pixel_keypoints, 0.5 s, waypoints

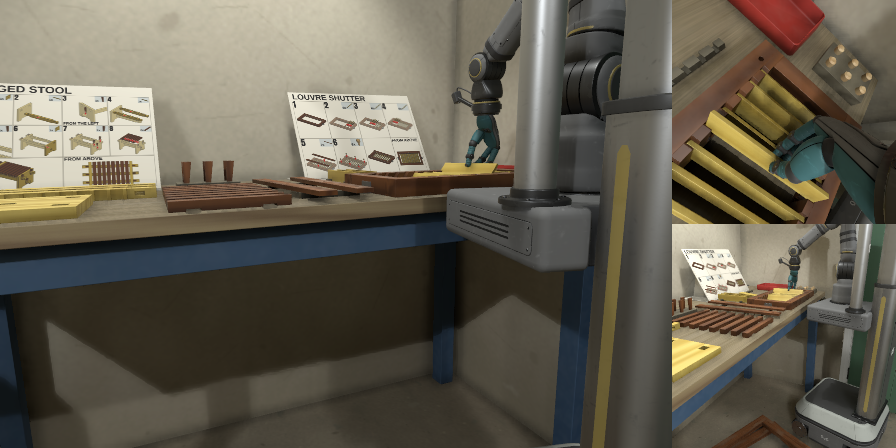R 318 -139 1035, -53 85 3, 81 49 33, 2, tips 13 31 104, 18 45 105, 3 47 105. Base. Camera 893, -2 -99 -17

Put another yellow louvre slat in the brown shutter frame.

R661345500629406499638415501t500497500i500503500m500503500
